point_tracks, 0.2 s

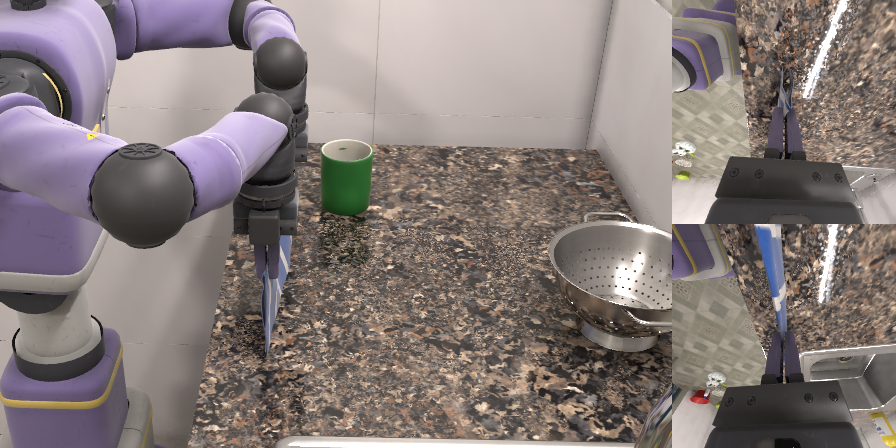R -78 49 1008, -2 86 51, 100 2 0, 2. L -72 -43 1164, -3 86 51, 100 2 1, 2. Camera 671, 2 -86 -50
0: (264.5, 172.1, 0.947)
1: (256.9, 265.5, 1.008)
2: (276.5, 265.9, 1.008)
10: (279.6, 106.4, 1.103)
11: (288.6, 190.9, 1.164)
12: (271.8, 190.6, 1.164)

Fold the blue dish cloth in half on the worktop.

0: (254.0, 171.2, 0.946)
1: (245.4, 264.7, 1.006)
2: (267.3, 265.2, 1.007)
10: (270.5, 105.0, 1.102)
11: (278.7, 189.7, 1.163)
12: (263.6, 189.3, 1.162)
